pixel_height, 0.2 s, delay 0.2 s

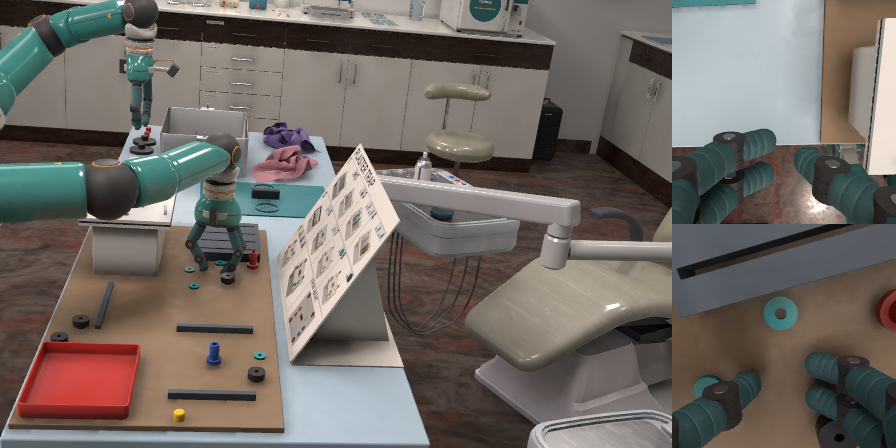R -168 694 1475, 0 100 0, 100 0 -9, 27, tips 0 -23 145, 12 21 147, -12 21 147. L -382 493 1752, 0 100 0, 4 0 -100, 11, tips 0 15 146, 12 -13 146, -12 -13 147. Base. Camera 720, 4 37 93, 99 -10 0

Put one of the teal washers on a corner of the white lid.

R216252053500500500486t500509498i500493498m500493499 L138119227t500500500i500500500m500500500
